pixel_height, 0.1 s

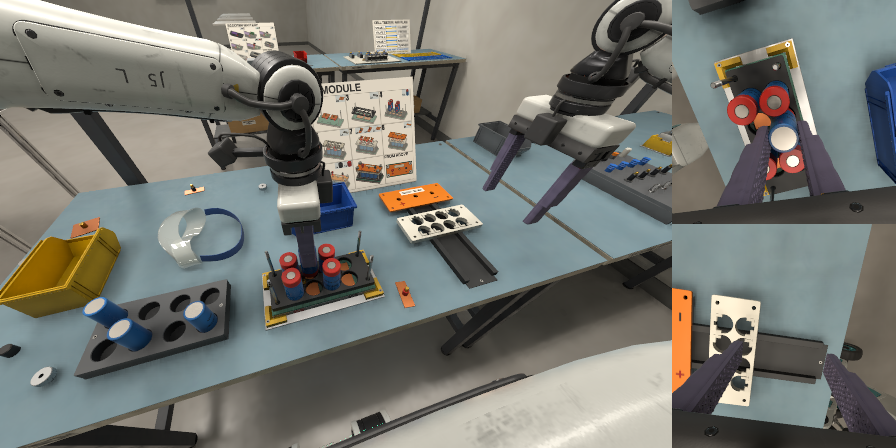R 339 276 340, 0 100 0, 28 0 -96, 92. L -51 325 251, 0 100 0, -15 0 99, 31. Base. Camera 426, 0 71 70, 100 0 0

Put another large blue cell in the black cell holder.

R509199150 L308254090500500500490 B500500500
